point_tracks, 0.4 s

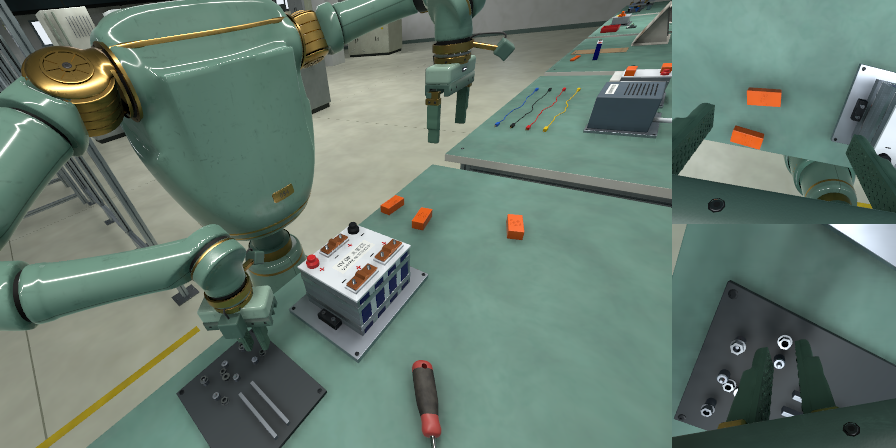R -144 215 544, 15 81 57, 99 -11 -11, 20. L 230 -201 616, 15 81 57, -66 51 -55, 110. Base. Camera 504, -15 -81 -57
0: (232.8, 297.2, 0.476)
1: (245.1, 342.0, 0.546)
2: (266.2, 340.4, 0.542)
10: (450.8, 60.4, 0.548)
11: (431.5, 136.6, 0.580)
12: (460.4, 115.8, 0.652)
base: (0.000, 0.000, 0.000)

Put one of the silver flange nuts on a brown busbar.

0: (235.3, 299.4, 0.482)
1: (247.2, 343.4, 0.552)
2: (268.2, 341.8, 0.548)
10: (450.7, 60.4, 0.548)
11: (431.5, 136.6, 0.580)
12: (460.4, 115.8, 0.652)
